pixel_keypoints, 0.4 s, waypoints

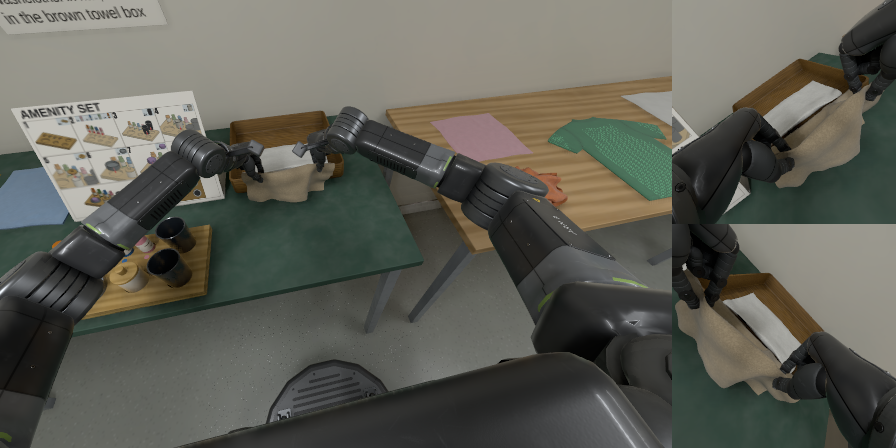R -50 -166 723, -6 50 87, -48 -78 41, 0, tips 16 39 126, 16 56 127, 6 45 63, -10 43 56, -22 42 51. L -206 -135 699, 20 47 86, 2 88 -48, 0, tips 13 -35 125, 17 -51 126, 7 -45 63, -10 -43 56, -22 -42 51. Base. Head -12 52. Camera 595, 0 -60 -80

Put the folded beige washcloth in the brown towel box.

R482371523483423520480417519t501519493i503481493m500500500r500500500l500500500 L403387524425439517427427523t503483494i503517493m500500500r500500500l501500500 B500500500
